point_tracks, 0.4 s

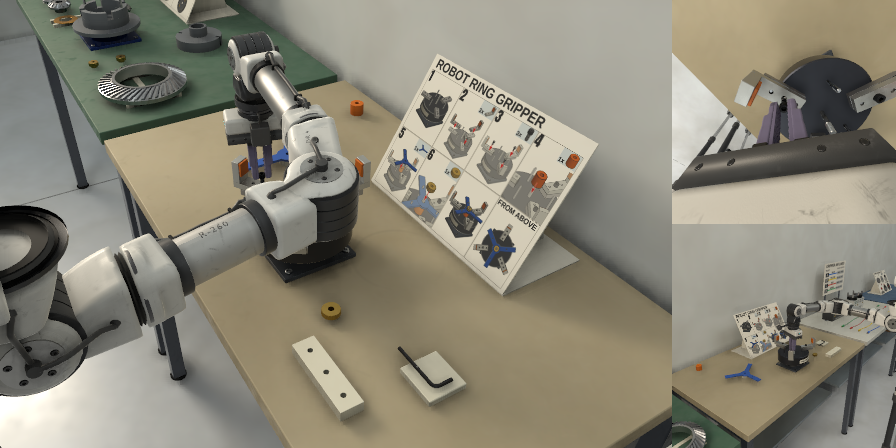R -136 -97 1193, 0 79 61, 97 -14 18, 12. Base. Camera 796, 1 -80 -61
0: (255.5, 110.8, 1.120)
1: (251.8, 170.8, 1.190)
2: (269.1, 168.6, 1.196)
base: (0.000, 0.000, 0.000)

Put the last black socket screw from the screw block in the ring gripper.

0: (256.3, 115.9, 1.126)
1: (255.8, 174.9, 1.197)
2: (266.7, 173.4, 1.201)
